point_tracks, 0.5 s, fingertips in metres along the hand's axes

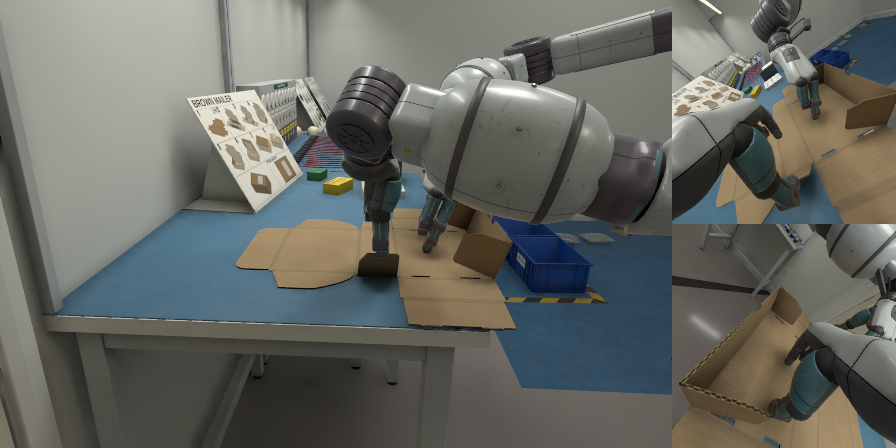R 176 21 891, -25 91 34, -9 32 -94, 46, tips 21 13 153, 21 103 154, 9 54 93. L 71 19 743, 1 90 43, -7 43 -90, 50, tips 24 -10 145, 22 -107 149, 8 -54 93. Base. Camera 332, 0 -95 -32
0: (445.5, 175.6, 0.851)
1: (423.7, 228.2, 0.922)
2: (427.1, 240.0, 0.860)
3 thumb: (0.021, 0.013, 0.153)
4 index: (0.021, 0.103, 0.154)
5 middle: (0.009, 0.054, 0.093)
10: (381.0, 163.8, 0.691)
11: (379.1, 245.0, 0.711)
12: (378.5, 225.3, 0.774)
13 thumb: (0.024, -0.010, 0.145)
14 index: (0.022, -0.107, 0.149)
15 middle: (0.008, -0.054, 0.093)
base: (0.000, 0.000, 0.000)

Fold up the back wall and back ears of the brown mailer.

0: (444.3, 182.7, 0.855)
1: (423.2, 234.7, 0.926)
2: (426.7, 246.8, 0.865)
3 thumb: (0.025, 0.015, 0.154)
4 index: (0.022, 0.108, 0.155)
10: (379.3, 168.6, 0.695)
11: (377.9, 254.7, 0.700)
12: (377.3, 224.5, 0.794)
13 thumb: (0.021, 0.014, 0.151)
14 index: (0.022, -0.129, 0.153)
15 middle: (0.009, -0.054, 0.093)
